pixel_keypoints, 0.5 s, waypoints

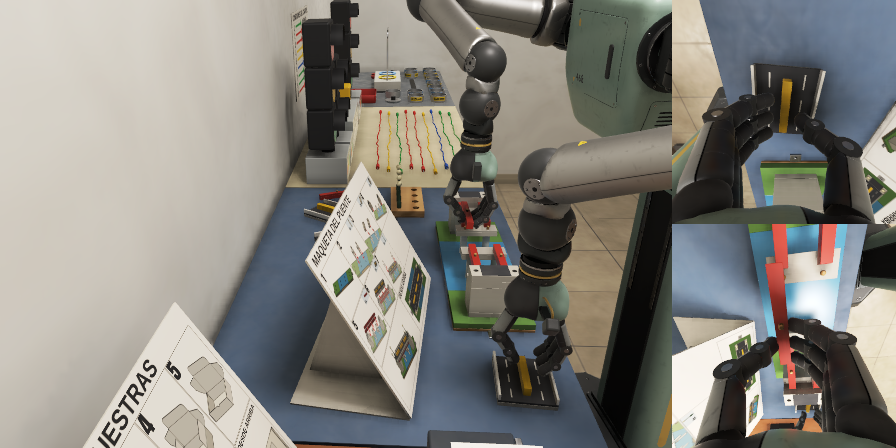R 278 -17 1167, 1 90 43, 99 3 -10, 9, tips 0 -14 144, 23 12 146, 0 13 146, -23 13 146. L 305 210 886, 3 90 43, -99 -4 16, 24, tips 0 22 145, 23 -20 146, 0 -20 147, -23 -20 146. Base. Camera 636, -3 -90 -43

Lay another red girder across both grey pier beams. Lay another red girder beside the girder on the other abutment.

R637424505627504505637505505t500514494i500491496m500489495r500491496 L698599500677693500703696501t500500500i500501500m500500500r500500500 B500500500
